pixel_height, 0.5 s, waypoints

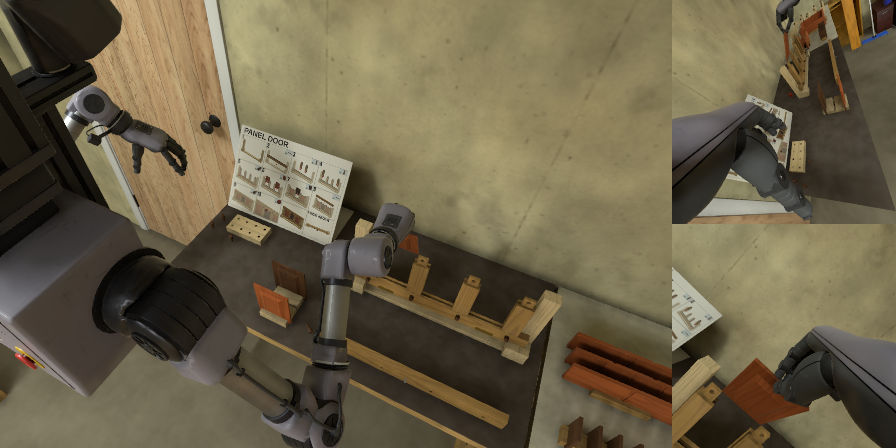R 157 769 679, 30 85 43, 26 -51 82, 0, tips 15 39 124, 21 54 125, 5 52 125, -12 43 56, -28 40 51. L -451 767 872, -1 100 0, -100 -1 -5, 96, tips 15 12 123, 26 -105 124, 5 -106 125, -16 -106 122, -40 -102 103. Base. Camera 1141, 2 74 67, 100 -2 0

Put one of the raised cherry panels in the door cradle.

R394230360501499503500t504533483i499482491m500478485r500500500l500500500 L159168374 B500500500
